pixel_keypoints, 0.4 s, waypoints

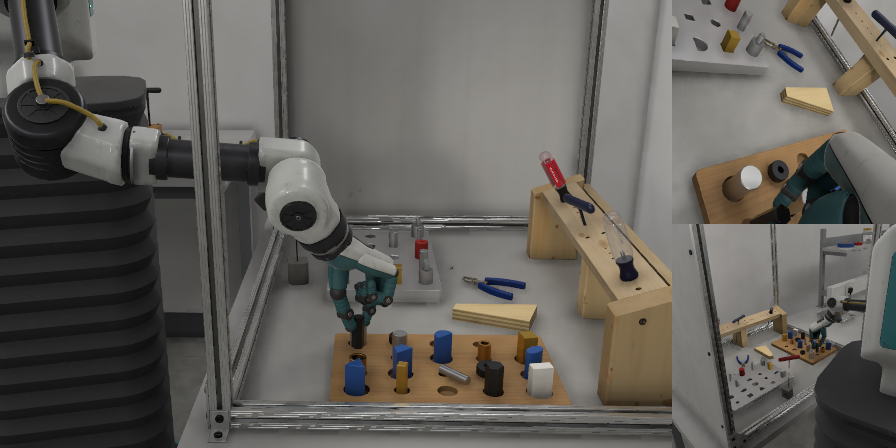R 31 129 1064, 1 95 32, 80 -19 56, 2, tips 15 34 124, 16 59 125, 6 44 67, -10 40 59, -21 40 54. Base. Camera 1315, -1 -95 -32

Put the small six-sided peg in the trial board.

R526461516521587517531583515t501514496i502487495m500500497r500501498l500501497 B500500500
